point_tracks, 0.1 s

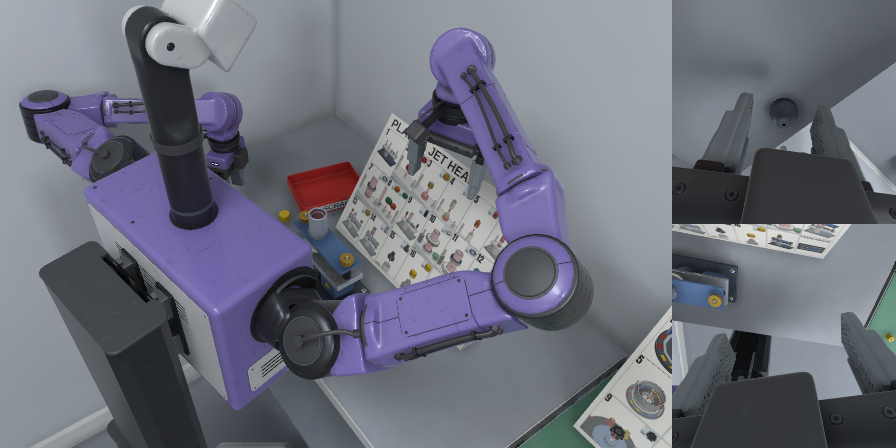R 173 -75 982, 0 72 70, 83 39 -40, 94. L -240 -81 1406, 0 72 69, -33 65 -68, 52. Base. Camera 1014, 0 -72 -70
0: (453.1, 113.1, 0.898)
1: (411.6, 163.5, 1.005)
2: (475.6, 189.2, 0.959)
10: (224.0, 145.3, 1.323)
11: (223.4, 197.4, 1.382)
12: (237.5, 178.1, 1.431)
base: (0.000, 0.000, 0.000)

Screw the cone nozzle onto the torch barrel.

0: (453.0, 113.1, 0.898)
1: (411.6, 163.5, 1.005)
2: (475.6, 189.2, 0.959)
10: (206.9, 151.1, 1.343)
11: (209.3, 202.6, 1.401)
12: (218.6, 182.6, 1.452)
